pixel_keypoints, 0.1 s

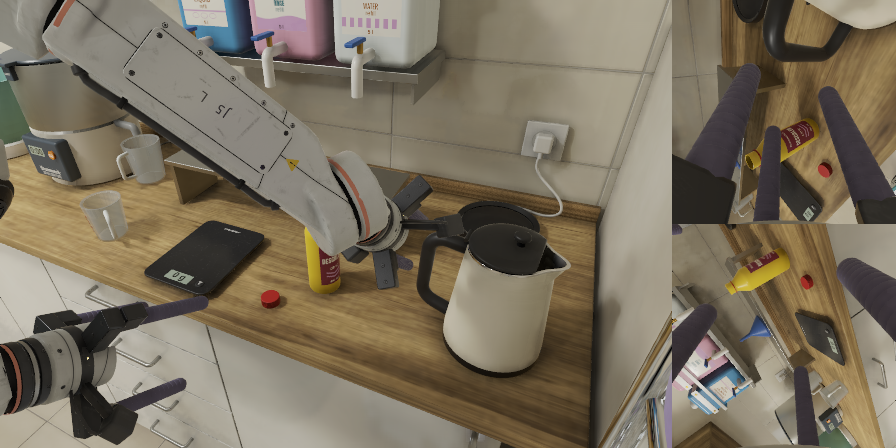R -208 137 559, 51 -2 86, 14 99 -6, 116. L 98 22 654, 40 17 90, 13 96 -24, 61. Camera 599, -4 -83 -56

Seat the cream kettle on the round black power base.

R244709553326581531348732546 L543525518575573518564494513
